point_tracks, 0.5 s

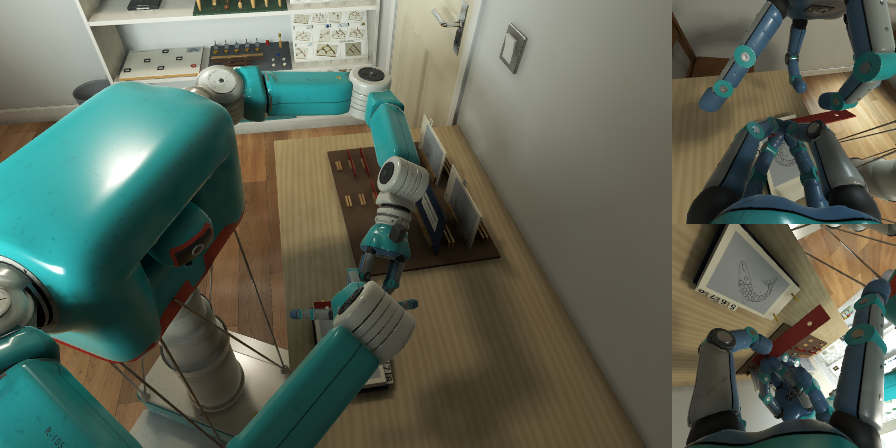R 27 136 675, -7 13 99, -8 -99 12, 36, tips 0 -25 111, 93 0 111, 0 24 111, -95 0 109. L 61 126 708, -26 95 -14, -64 -28 -71, 0, tips 0 5 122, 6 0 123, 0 -7 122, -7 0 123. Base. Camera 1549, 0 -67 -74
0: (362.0, 314.0, 0.556)
1: (353.6, 325.4, 0.672)
2: (350.6, 290.2, 0.679)
3: (0.000, -0.025, 0.111)
4: (0.093, 0.000, 0.111)
5: (0.000, 0.024, 0.111)
6: (-0.095, 0.000, 0.109)
10: (388.9, 229.9, 0.726)
11: (367.8, 297.2, 0.701)
12: (374.7, 299.0, 0.716)
13: (0.000, 0.005, 0.122)
14: (0.006, 0.000, 0.123)
15: (0.000, -0.007, 0.122)
16: (-0.007, 0.000, 0.123)
base: (0.000, 0.000, 0.000)

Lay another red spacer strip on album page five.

0: (355.2, 309.1, 0.585)
1: (347.9, 320.6, 0.700)
2: (346.6, 291.8, 0.707)
3: (0.000, -0.020, 0.111)
4: (0.096, 0.000, 0.108)
5: (0.000, 0.020, 0.111)
6: (-0.097, 0.000, 0.108)
10: (388.8, 230.1, 0.726)
11: (367.7, 297.4, 0.702)
12: (374.7, 299.3, 0.716)
13: (0.000, -0.015, 0.106)
14: (-0.025, 0.000, 0.095)
15: (0.000, 0.024, 0.095)
16: (0.025, 0.000, 0.094)
